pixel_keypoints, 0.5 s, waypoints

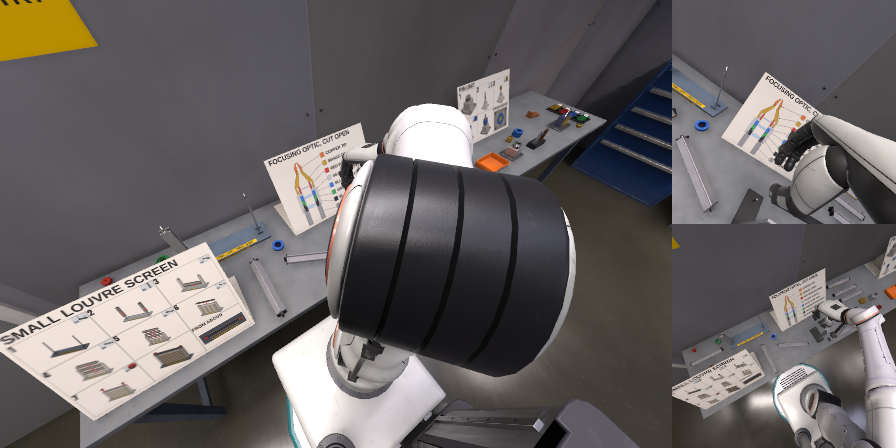R 63 -101 749, -1 61 79, -55 -66 51, 31, tips 21 40 176, 34 93 178, 9 93 178, -14 57 94, -30 55 85. Base. Head -34 52. Camera 778, 0 -62 -79

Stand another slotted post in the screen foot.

R546422504546476500534459506t500499500i500499500m500499500r500500499l500500500 B500500500
